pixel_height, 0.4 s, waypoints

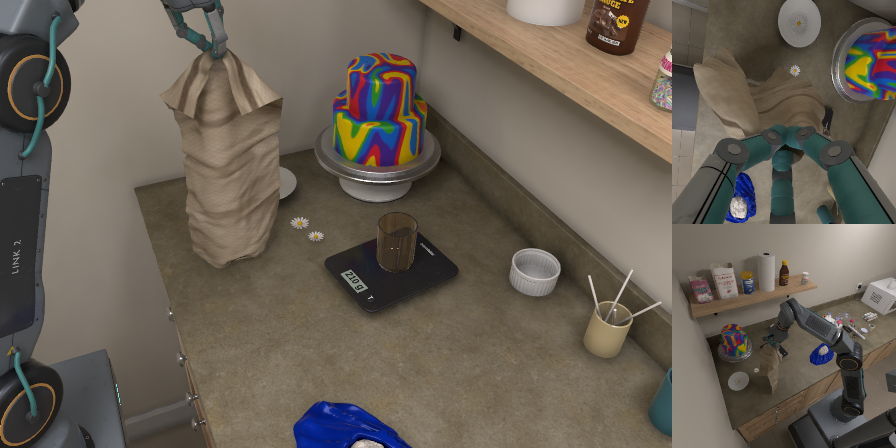R -188 393 931, 14 95 27, 98 -17 13, 0, tips 0 -4 148, 3 5 149, -11 4 147. Camera 844, 1 62 78, 100 -1 0

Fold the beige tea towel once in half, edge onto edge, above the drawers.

R211043453501500500540t500529479i467477467m532483474
